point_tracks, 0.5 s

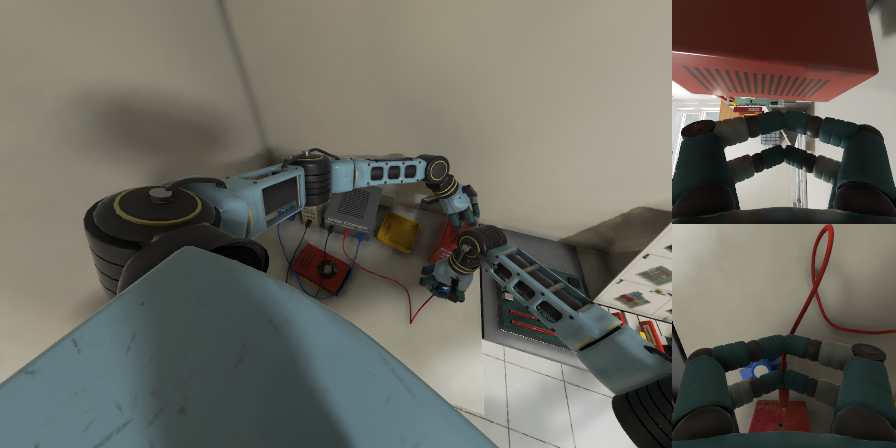R 281 188 627, -9 68 73, -90 -37 23, 0, tips 19 -4 108, 19 5 108, -19 6 107, -19 -7 107. L 388 -16 639, 73 54 42, 31 -81 50, 0, tips 19 5 108, 19 -6 108, -19 -5 108, -19 6 108. Base. Head 40 58. Camera 689, 0 -53 -85
0: (456.2, 267.4, 0.539)
1: (438.8, 291.7, 0.625)
2: (431.6, 288.6, 0.629)
3: (0.019, -0.004, 0.108)
4: (0.019, 0.005, 0.108)
5: (-0.019, 0.006, 0.107)
6: (-0.019, -0.007, 0.107)
10: (449.5, 192.4, 0.588)
11: (471.1, 214.7, 0.644)
12: (471.1, 220.3, 0.634)
13: (0.019, 0.005, 0.108)
14: (0.019, -0.006, 0.108)
15: (-0.019, -0.005, 0.108)
16: (-0.019, 0.006, 0.108)
base: (0.000, 0.000, 0.000)
head: (0.698, 1.013)

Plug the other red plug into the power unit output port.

0: (456.4, 263.1, 0.556)
1: (439.4, 287.0, 0.642)
2: (432.5, 283.8, 0.647)
3: (0.019, 0.006, 0.099)
4: (0.019, -0.012, 0.093)
5: (-0.019, -0.007, 0.095)
6: (-0.019, 0.008, 0.094)
10: (449.3, 192.4, 0.588)
11: (471.1, 214.6, 0.644)
12: (471.1, 220.2, 0.634)
13: (0.019, -0.006, 0.099)
14: (0.019, 0.011, 0.093)
15: (-0.019, 0.011, 0.093)
16: (-0.019, -0.011, 0.093)
